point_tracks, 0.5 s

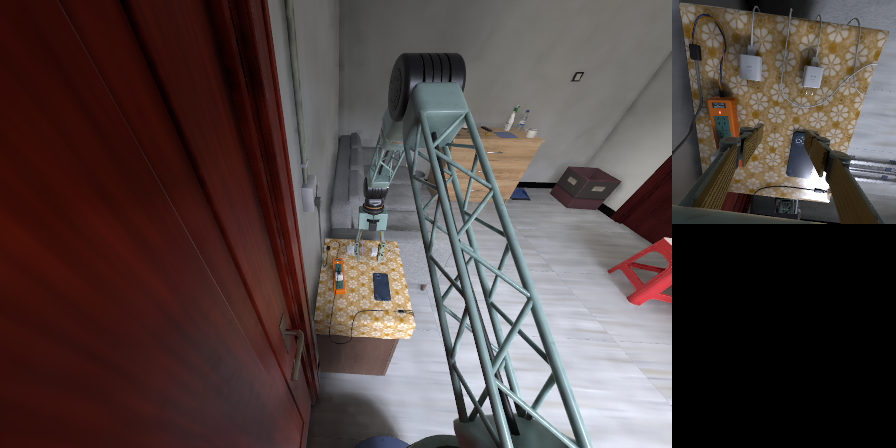R 155 153 1065, -1 89 46, 100 4 -6, 81. Base. Camera 1644, 0 -77 -63
0: (369.6, 233.3, 1.009)
1: (356.9, 254.7, 1.068)
2: (378.3, 255.8, 1.062)
base: (0.000, 0.000, 0.000)

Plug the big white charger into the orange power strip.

0: (356.8, 219.2, 1.107)
1: (346.1, 241.3, 1.146)
2: (365.0, 242.3, 1.140)
